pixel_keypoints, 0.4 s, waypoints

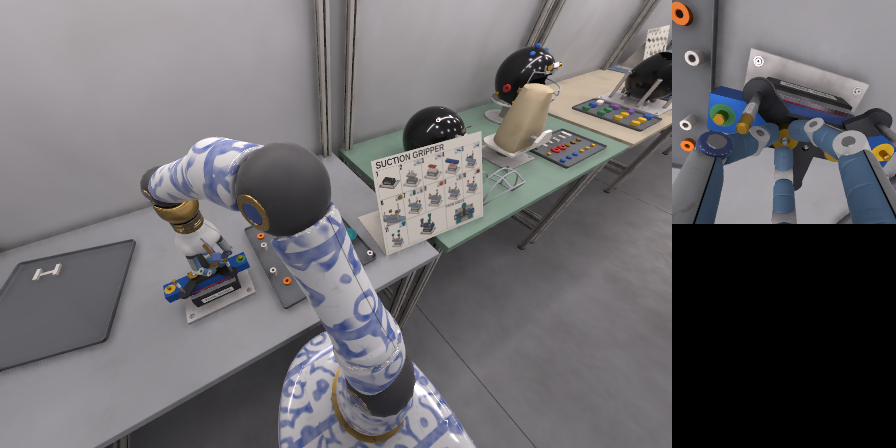R -312 103 640, 0 68 73, -96 20 -20, 11, tips 0 -13 146, 13 5 147, -12 7 147. Base. Head -30 47. Camera 657, 0 -68 -73

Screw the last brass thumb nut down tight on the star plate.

R359512500386557498371559502t500496501i502503500m497503500
